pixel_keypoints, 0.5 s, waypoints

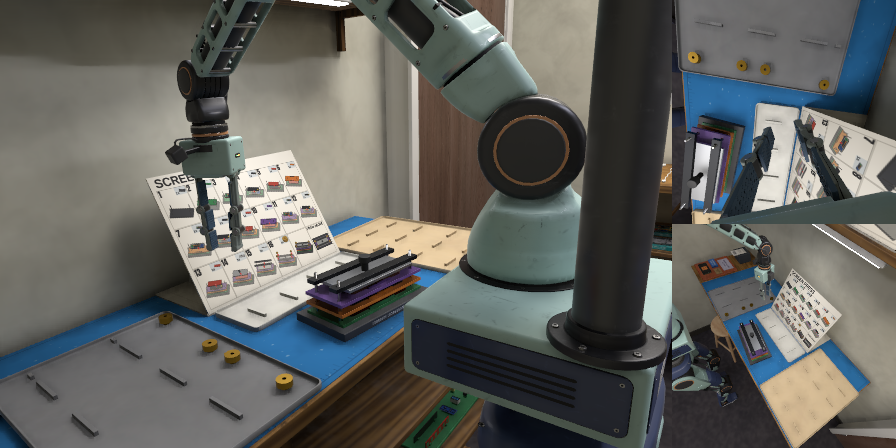R -207 26 903, 6 96 27, -96 -2 27, 38. Base. Camera 430, -5 -96 -28

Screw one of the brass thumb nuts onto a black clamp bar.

R317443496342538502312539491 B500500500
